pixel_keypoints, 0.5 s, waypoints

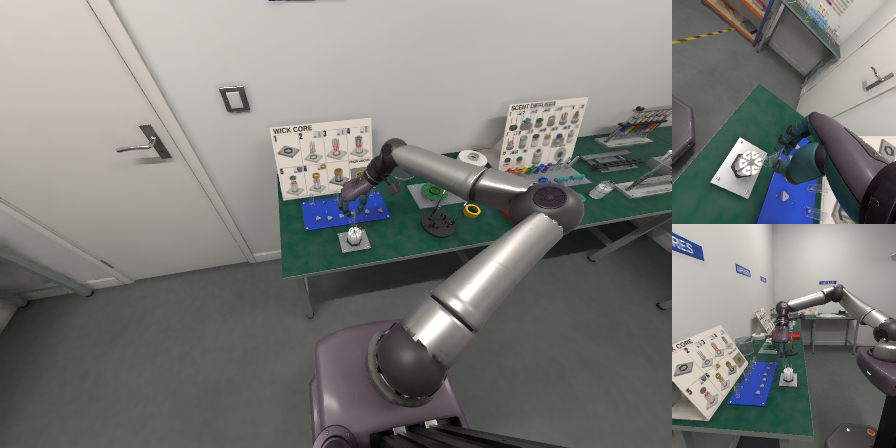R 58 -40 770, 3 62 78, -99 15 -8, 10, tips 16 33 124, 24 57 126, 6 59 125, -10 41 60, -21 40 55. Base. Head -9 52. Camera 1517, 0 -62 -79

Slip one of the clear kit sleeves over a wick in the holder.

R517443501518481500513483501t501504499i499497499m500498499r500500501l500500500 B500499501 E503499
